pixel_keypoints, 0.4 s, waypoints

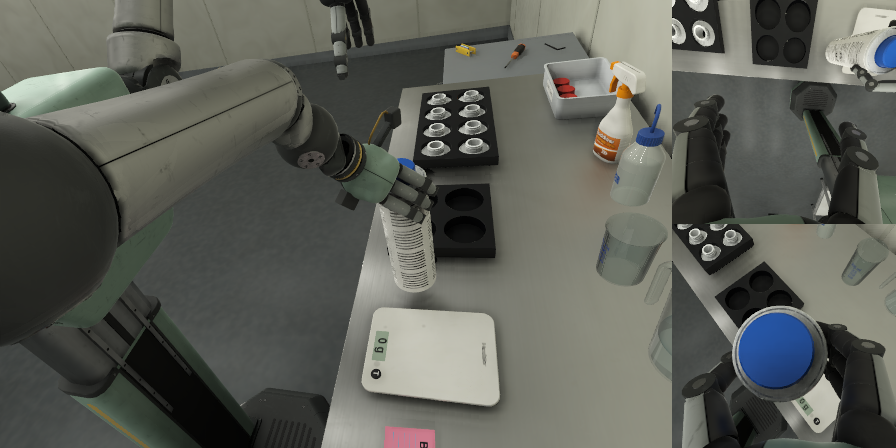R 109 -48 643, 62 24 75, 65 38 -66, 74, tips 0 -49 145, 23 38 147, 0 43 146, -23 41 147. L 26 -305 702, 20 74 64, -22 67 -71, 126, tips 0 76 145, 23 -74 147, 0 -74 147, -23 -74 147. Camera 654, -20 -74 -64

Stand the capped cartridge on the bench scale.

R531472346567494354603536347t500539492i500478496m500477497r500478497 L500136499
